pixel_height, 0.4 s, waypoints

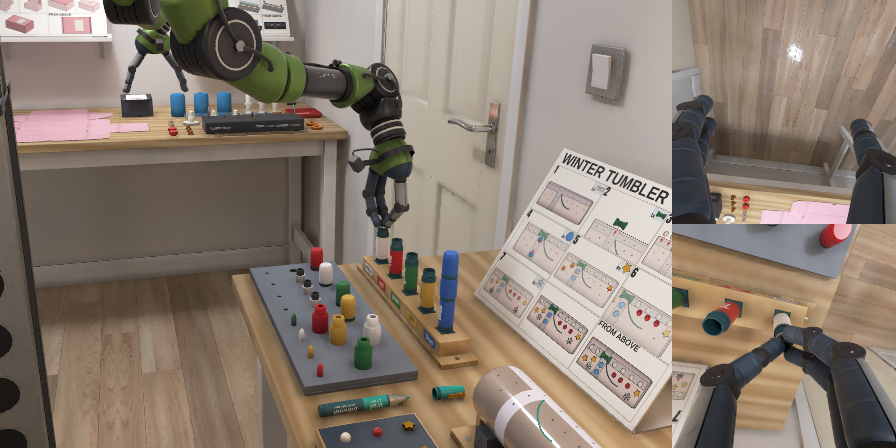R 98 415 1219, -5 100 6, -58 -8 81, 0, tips 0 -8 145, 12 8 146, -12 6 146. L -471 281 1875, 0 100 0, -93 0 -36, 126, tips 0 75 145, 12 -74 147, -12 -74 147. Base. Camera 519, 1 33 94, 100 -2 0

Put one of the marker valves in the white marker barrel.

R384216107500500500500t500509497i500484491m500487493 L155086238500500500500 B500500500
